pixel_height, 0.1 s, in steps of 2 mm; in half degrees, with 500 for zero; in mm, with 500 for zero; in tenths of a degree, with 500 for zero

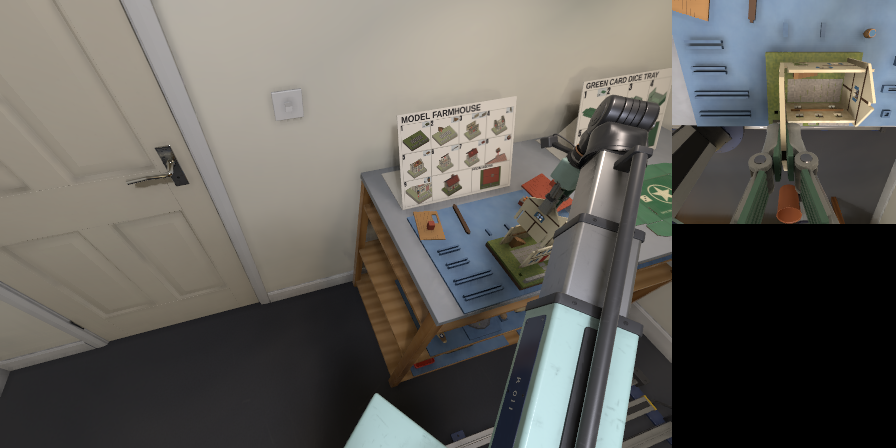R 501 511 474, 0 100 1, 94 -1 33, 3. Base. Camera 1590, 0 77 64, 100 0 0

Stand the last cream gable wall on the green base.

R547210533500505499497 B500500500
